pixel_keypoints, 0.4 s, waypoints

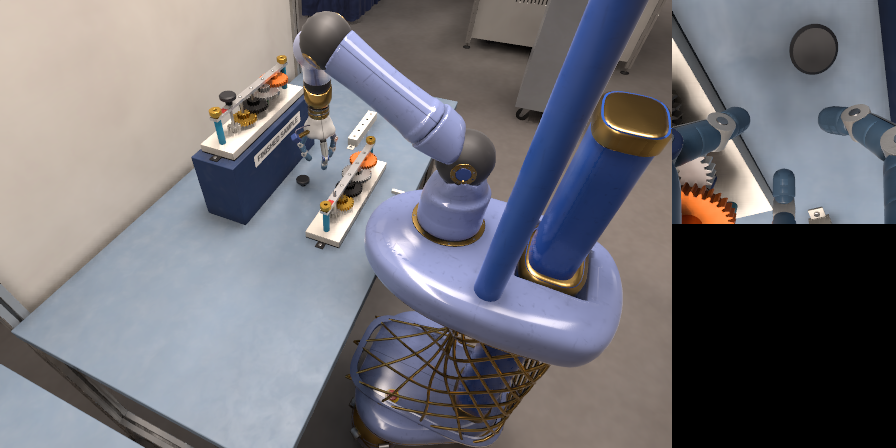R -46 -198 1226, 1 70 72, -28 -69 67, 55, tips 0 -36 146, 31 18 146, -31 18 146. Base. Camera 822, 0 -70 -71

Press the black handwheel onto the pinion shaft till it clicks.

R468363505479422510463405500t500500500i500500500m500500500 B500500500
